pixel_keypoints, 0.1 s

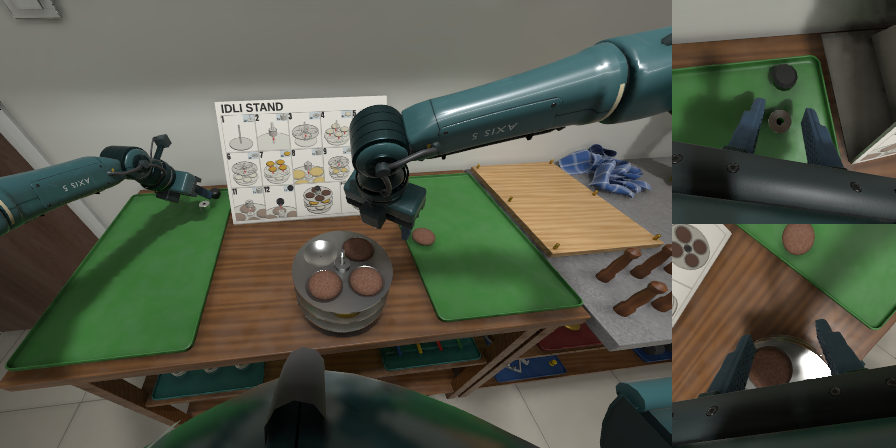R 92 1 469, 22 44 87, 83 39 -40, 64. L -368 -83 695, 15 16 98, 97 17 -17, 39. Base. Camera 479, 0 -72 -69

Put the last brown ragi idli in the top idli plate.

R566442588548478571588501575 L328431501 B500500500
